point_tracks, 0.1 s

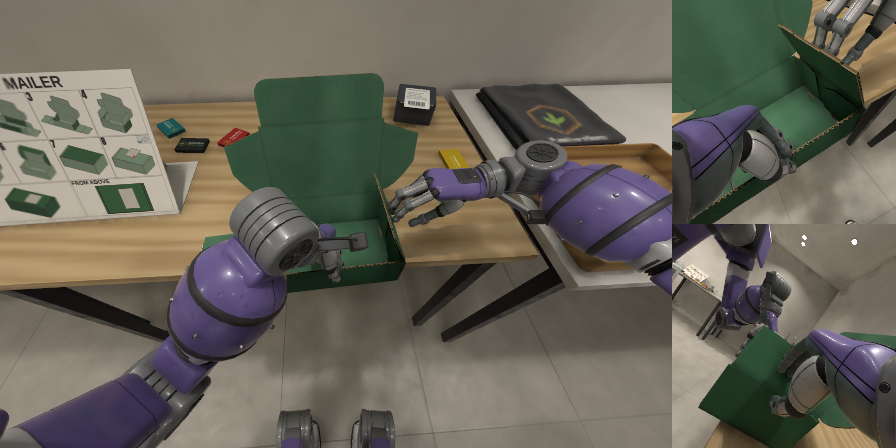R 134 -11 465, -62 51 60, -78 -28 -56, 36, tips 16 24 123, 23 74 125, 6 76 124, -10 41 64. L -3 89 451, 22 77 60, -1 62 -78, 0, tips 18 -38 124, 27 -52 126, 9 -51 124, -10 -43 56. Base. Head 0 55. Camera 1260, 0 -57 -82
0: (464.9, 177.4, 0.393)
1: (414.7, 221.2, 0.480)
2: (396.2, 212.3, 0.449)
3: (0.016, 0.024, 0.123)
4: (0.023, 0.074, 0.125)
5: (0.006, 0.076, 0.124)
6: (-0.010, 0.041, 0.064)
10: (315.3, 221.1, 0.379)
11: (333.0, 275.8, 0.443)
12: (333.2, 267.3, 0.459)
13: (0.018, -0.038, 0.124)
14: (0.027, -0.052, 0.126)
15: (0.009, -0.051, 0.124)
16: (-0.010, -0.043, 0.056)
base: (0.000, 0.000, 0.000)
head: (0.000, 0.959)

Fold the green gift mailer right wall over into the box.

0: (455.0, 184.9, 0.405)
1: (398.8, 222.4, 0.479)
2: (388.8, 215.9, 0.457)
3: (0.016, 0.035, 0.121)
4: (0.023, 0.070, 0.124)
5: (0.006, 0.071, 0.123)
10: (315.5, 221.1, 0.380)
11: (333.3, 276.0, 0.443)
12: (333.5, 267.5, 0.459)
13: (0.016, -0.072, 0.106)
14: (0.022, -0.041, 0.122)
15: (0.005, -0.040, 0.118)
head: (0.003, 0.957)
